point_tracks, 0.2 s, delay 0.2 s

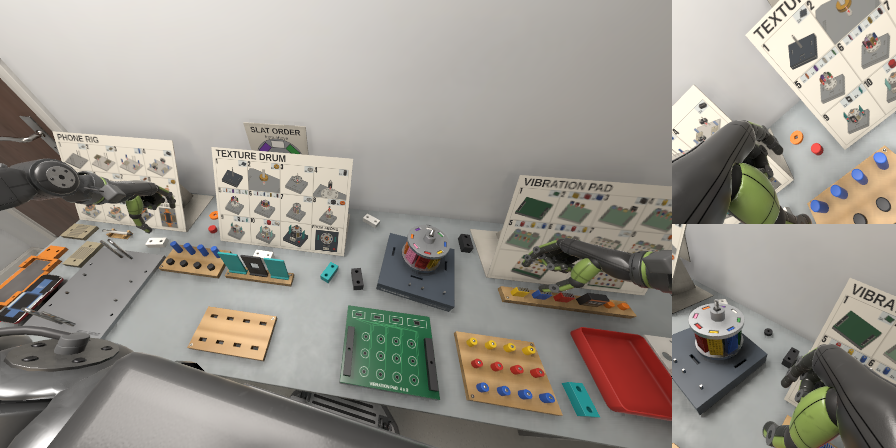R 435 109 485, -37 62 69, -3 -75 66, 28, tips 15 17 124, 15 77 125, 6 43 74, -10 40 66, -21 39 59. L -473 -22 605, 0 66 75, -23 73 -65, 51, tips 16 -1 124, 15 -90 123, 6 -44 75, -10 -40 66, -22 -39 60. Base. Camera 610, 0 -66 -75
0: (602.1, 242.2, 0.403)
1: (543.1, 283.7, 0.469)
2: (529.2, 263.8, 0.501)
3: (0.015, 0.017, 0.124)
4: (0.015, 0.077, 0.125)
5: (0.006, 0.043, 0.074)
6: (-0.010, 0.040, 0.066)
7: (-0.021, 0.039, 0.059)
10: (129.3, 179.0, 0.515)
11: (149.7, 224.6, 0.582)
12: (169.1, 206.1, 0.628)
13: (0.016, -0.001, 0.124)
14: (0.015, -0.090, 0.123)
15: (0.006, -0.044, 0.075)
16: (-0.010, -0.040, 0.066)
17: (-0.022, -0.039, 0.060)
base: (0.000, 0.000, 0.000)

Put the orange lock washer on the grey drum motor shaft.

0: (601.8, 242.1, 0.403)
1: (542.9, 283.5, 0.470)
2: (529.0, 263.7, 0.501)
4: (0.015, 0.076, 0.125)
10: (151.7, 173.6, 0.572)
11: (170.3, 213.5, 0.645)
12: (182.5, 201.3, 0.679)
13: (0.015, -0.013, 0.110)
14: (0.016, -0.081, 0.111)
15: (0.006, -0.044, 0.074)
